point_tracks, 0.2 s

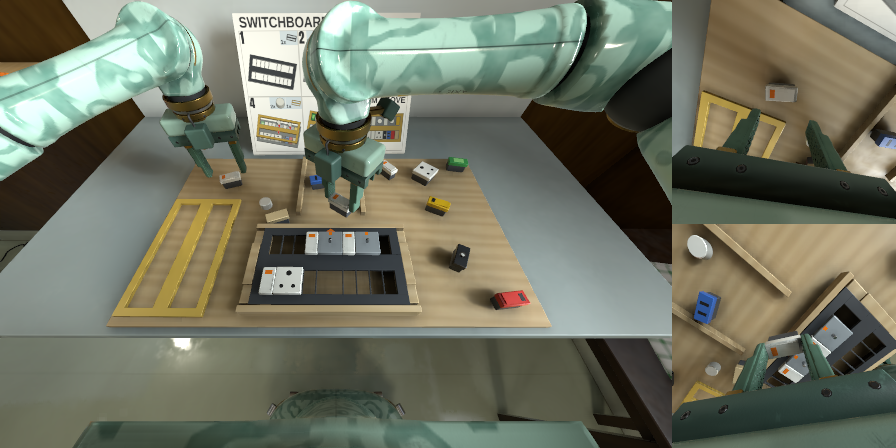R 11 -48 402, 1 58 82, 79 50 -36, 44. L -235 -118 474, 1 59 81, 98 -15 10, 60. Base. Head 0 54. Camera 1198, 0 -58 -81
0: (342.1, 136.9, 0.304)
1: (327.0, 188.6, 0.413)
2: (355.5, 204.7, 0.391)
10: (195.2, 110.9, 0.377)
11: (243.5, 164.9, 0.478)
12: (204.5, 169.5, 0.470)
base: (0.000, 0.000, 0.000)
head: (0.000, 0.950)

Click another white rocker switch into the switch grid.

0: (322.6, 145.4, 0.292)
1: (317.9, 195.3, 0.403)
2: (335.3, 215.1, 0.376)
10: (193.8, 108.5, 0.391)
11: (240.9, 159.7, 0.495)
12: (202.8, 167.0, 0.481)
